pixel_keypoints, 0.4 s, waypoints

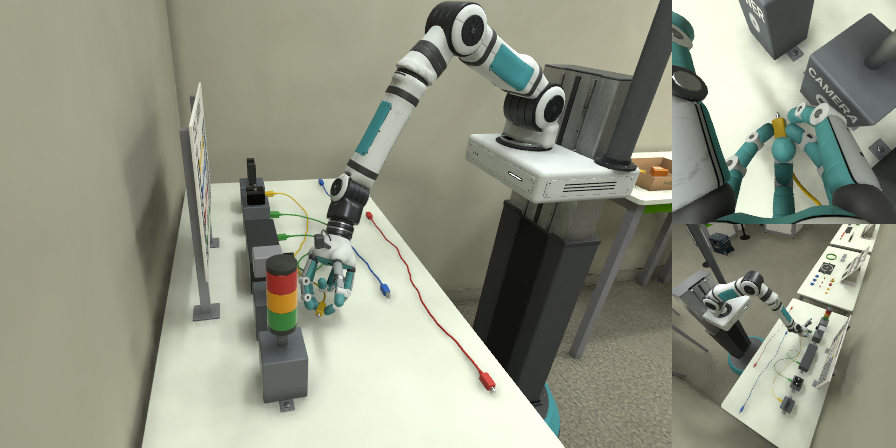R -35 170 879, -26 95 -19, -31 10 95, 83, tips 0 -119 127, 20 -6 147, 7 6 143, 12 -17 93, -17 -8 147. Base. Camera 597, 5 -89 -46

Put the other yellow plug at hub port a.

R514514498490594547494581531t500501500i500500500m492493494r500500500l509506495 B500500500
